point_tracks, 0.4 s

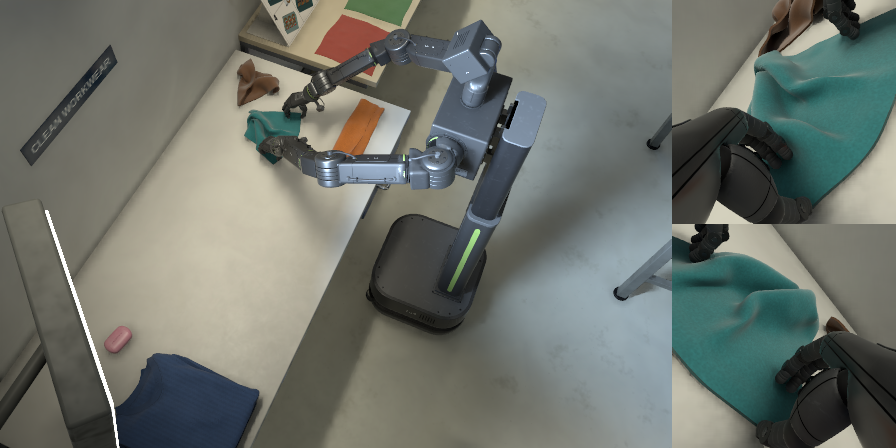R -153 -408 2311, -8 49 87, -100 -7 -6, 37, tips 13 15 104, 18 64 105, 3 64 105, -11 65 102, -23 66 92. L -225 -255 2225, -6 45 89, 65 69 -31, 37, tips 13 -15 104, 18 -64 105, 3 -64 105, -11 -65 102, -23 -66 92. Base. Camera 2641, 3 -49 -87
0: (295.3, 93.4, 2.207)
1: (301.9, 115.3, 2.313)
2: (286.9, 114.2, 2.309)
3: (0.013, 0.015, 0.104)
4: (0.018, 0.064, 0.105)
5: (0.003, 0.064, 0.105)
6: (-0.011, 0.065, 0.102)
7: (-0.023, 0.066, 0.092)
10: (271.8, 133.5, 2.118)
11: (277.7, 158.0, 2.216)
12: (268.1, 147.7, 2.234)
13: (0.013, -0.015, 0.104)
14: (0.018, -0.064, 0.105)
15: (0.003, -0.064, 0.105)
16: (-0.011, -0.065, 0.102)
17: (-0.023, -0.066, 0.092)
base: (0.000, 0.000, 0.000)

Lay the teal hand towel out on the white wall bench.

0: (295.2, 94.3, 2.211)
1: (301.8, 116.1, 2.317)
2: (286.8, 115.0, 2.314)
6: (-0.011, 0.064, 0.102)
10: (271.7, 134.3, 2.122)
11: (277.6, 158.6, 2.220)
12: (268.0, 148.4, 2.237)
